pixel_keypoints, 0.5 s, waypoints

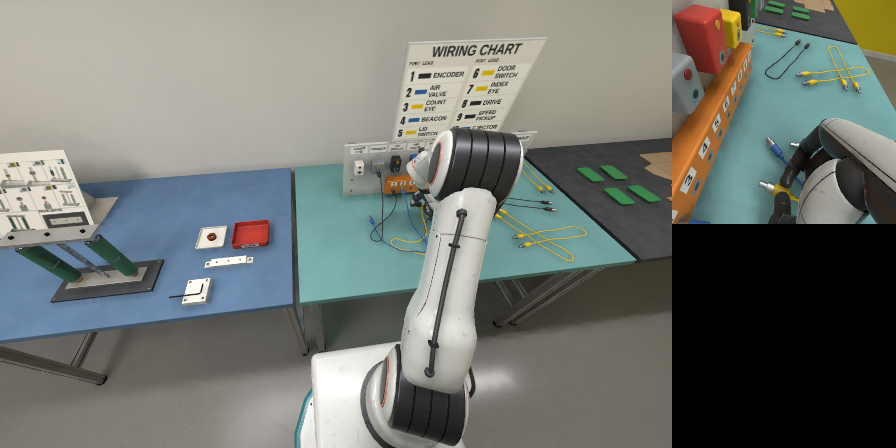R 346 -65 1003, -20 34 92, 96 27 11, 0, tips 25 51 155, 26 79 157, 9 64 89, -14 61 80, -31 59 72. Base. Head -8 49. Camera 1594, 0 -66 -75

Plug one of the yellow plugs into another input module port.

R594441541575461532578462535t500505498i501495497m500499500r500499500l501499501 B500500500 E501500
